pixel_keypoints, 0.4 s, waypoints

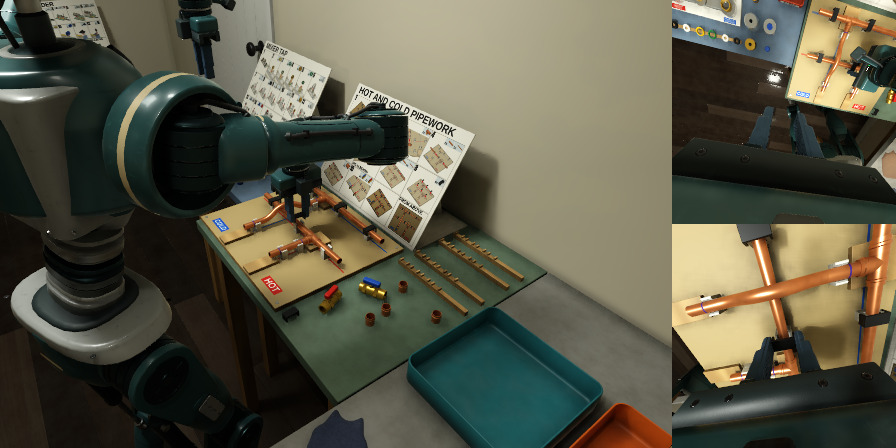R -92 -24 1111, -1 82 57, 82 -32 47, 30. L -298 -351 1049, -1 82 58, 57 48 -67, 30. Base. Camera 683, 1 -82 -58

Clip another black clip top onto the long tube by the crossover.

R459419501459487508465483495 L361187500374275500366267500 B500500500
